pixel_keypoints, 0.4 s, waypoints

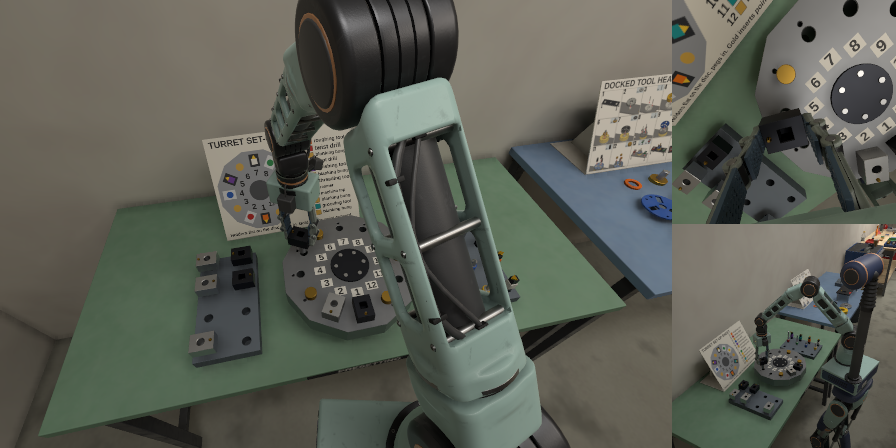R -89 25 766, 0 66 75, 95 24 -20, 51. Base. Camera 723, 0 -65 -76

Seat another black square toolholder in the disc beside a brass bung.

R460462500453508499475518502 B500500500
